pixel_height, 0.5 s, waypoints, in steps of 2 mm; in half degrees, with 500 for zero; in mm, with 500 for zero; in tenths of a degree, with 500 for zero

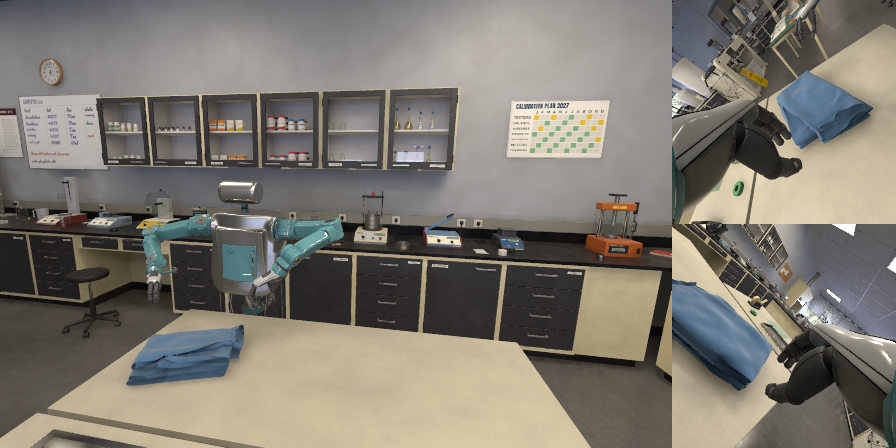R -799 598 1318, 15 90 -41, 30 -43 -85, 38, tips 15 21 124, 21 73 125, 4 73 125. L -281 526 1161, -5 100 -1, 97 5 24, 33, tips 15 -23 124, 21 -71 125, 4 -71 125. Base. Camera 778, 0 18 98, 100 -1 0

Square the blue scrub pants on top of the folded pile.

R153288118527503510499t500499500i500500500m500500500 L262301126500500500501t500500500i500499499m500499500 B500500500
